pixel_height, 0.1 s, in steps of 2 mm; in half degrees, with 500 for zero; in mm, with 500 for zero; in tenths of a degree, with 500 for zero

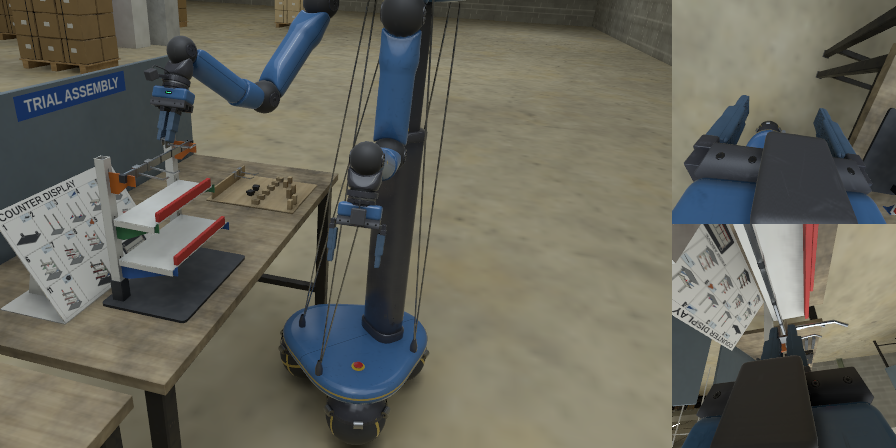R -413 396 1323, -13 88 -45, 96 0 -27, 12. L 66 575 1049, -8 94 -34, -99 -3 17, 94. Base. Camera 1537, 2 42 91, 100 -4 0

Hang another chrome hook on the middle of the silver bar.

R164137570500500500488 L353258481 B500500500
